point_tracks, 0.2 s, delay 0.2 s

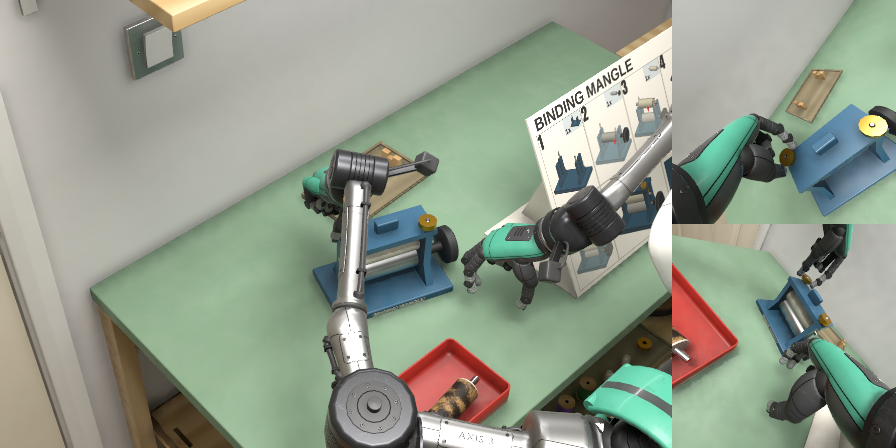R 239 100 1448, -1 72 70, -86 -36 35, 59, tips 15 10 124, 24 84 126, 6 84 125, -10 40 66, -21 39 60. L 11 1 1445, -1 71 70, 29 67 -68, 4, tips -2 -33 124, 31 -60 125, 7 -44 70, -10 -40 63, -22 -40 57. Base. Camera 1967, 1 -71 -70
0: (507.8, 233.4, 1.364)
1: (521.9, 301.3, 1.434)
2: (472.4, 280.8, 1.462)
3: (0.015, 0.010, 0.124)
4: (0.024, 0.084, 0.126)
5: (0.006, 0.084, 0.125)
6: (-0.010, 0.040, 0.066)
7: (-0.021, 0.039, 0.060)
10: (343.5, 161.9, 1.361)
11: (344.9, 229.0, 1.437)
12: (340.1, 218.1, 1.454)
13: (-0.002, -0.033, 0.124)
14: (0.031, -0.060, 0.125)
15: (0.007, -0.044, 0.070)
16: (-0.010, -0.040, 0.063)
17: (-0.022, -0.040, 0.057)
base: (0.000, 0.000, 0.000)

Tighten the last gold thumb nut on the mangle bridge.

0: (507.8, 233.4, 1.364)
1: (522.0, 301.4, 1.433)
2: (472.3, 280.8, 1.462)
4: (0.024, 0.083, 0.126)
5: (0.006, 0.083, 0.125)
10: (343.6, 162.0, 1.361)
11: (346.4, 232.3, 1.432)
12: (338.8, 215.0, 1.458)
13: (0.016, -0.024, 0.125)
14: (0.015, -0.069, 0.126)
16: (-0.010, -0.040, 0.062)
17: (-0.021, -0.040, 0.057)
